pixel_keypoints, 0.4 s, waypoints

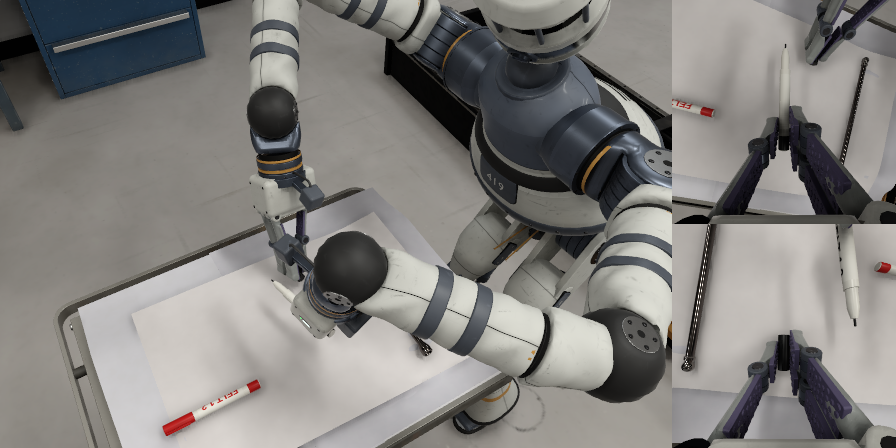R -63 59 878, 10 91 41, -79 32 -53, 12. L -23 121 753, -16 35 92, 69 -63 35, 12. Camera 1512, -1 -67 -74

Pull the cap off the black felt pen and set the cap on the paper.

R447451506465555504450565507 L495606499489627499474649501
